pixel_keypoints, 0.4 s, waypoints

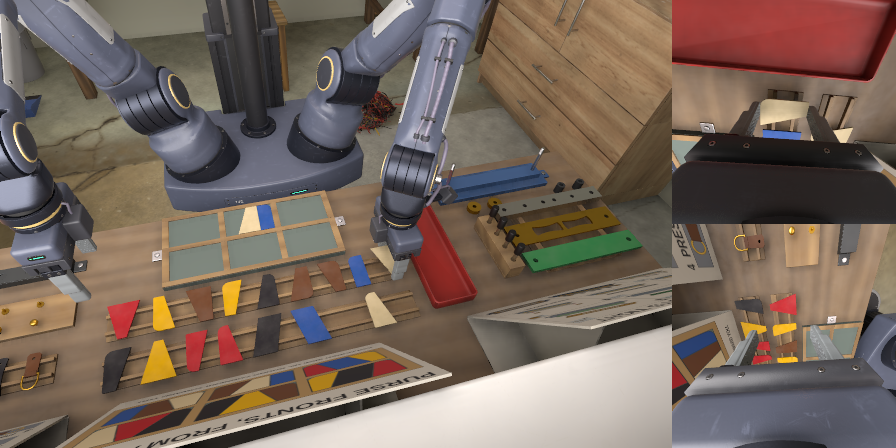R -364 64 601, -2 63 78, -26 -75 61, 75. L 104 63 793, -2 63 77, 26 75 -61, 68. Camera 674, 2 -64 -77

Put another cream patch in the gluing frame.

R204485500 L551472479551562483537511480
